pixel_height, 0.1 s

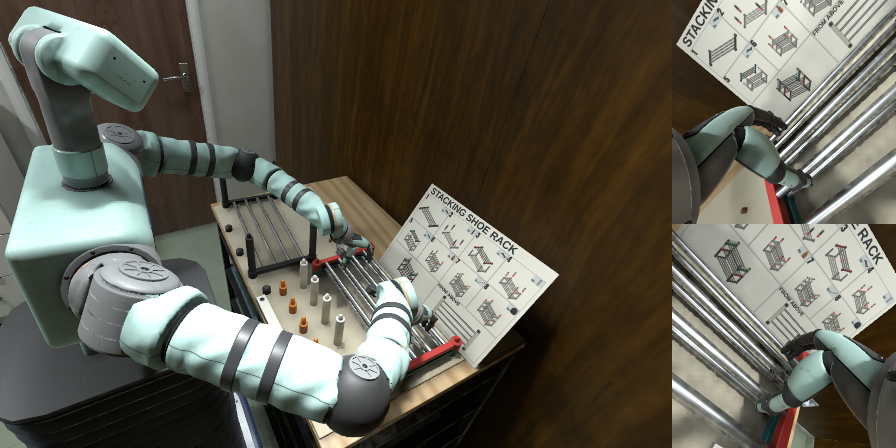R 235 704 527, -1 100 0, 88 1 47, 68, tips 12 -2 104, 20 80 105, 5 79 105. L 109 704 760, 0 100 0, -88 0 -47, 68, tips 13 1 104, 20 -80 106, 5 -80 105. Base. Camera 783, 4 60 80, 100 -7 0

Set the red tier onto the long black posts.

R411332073500500500499t500500500i500499500m500499500 L355263073500500500500t500500500i500500500m500500500 B500500500
